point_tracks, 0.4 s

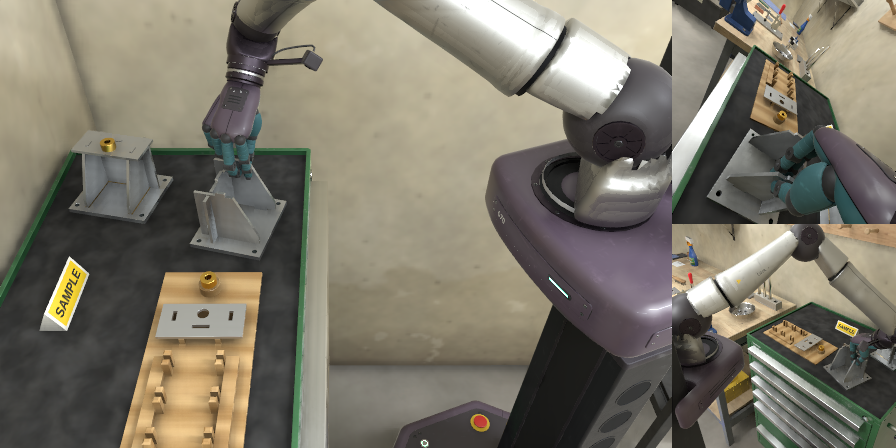R -151 -89 1003, -5 76 65, -28 61 -74, 0, tips 16 37 124, 25 50 126, 6 51 125, -10 43 56, -22 42 51. Base. Camera 720, 0 -72 -69
0: (238.6, 103.3, 0.925)
1: (244.7, 165.0, 1.010)
2: (239.8, 171.7, 0.995)
3: (0.016, 0.037, 0.124)
4: (0.025, 0.050, 0.126)
5: (0.006, 0.051, 0.125)
6: (-0.010, 0.043, 0.056)
7: (-0.022, 0.042, 0.051)
base: (0.000, 0.000, 0.000)

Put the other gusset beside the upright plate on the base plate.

0: (239.3, 104.9, 0.927)
1: (244.6, 166.8, 1.012)
2: (239.9, 173.4, 0.997)
3: (0.023, 0.074, 0.104)
4: (0.017, 0.030, 0.115)
5: (0.004, 0.035, 0.116)
7: (-0.021, 0.041, 0.052)
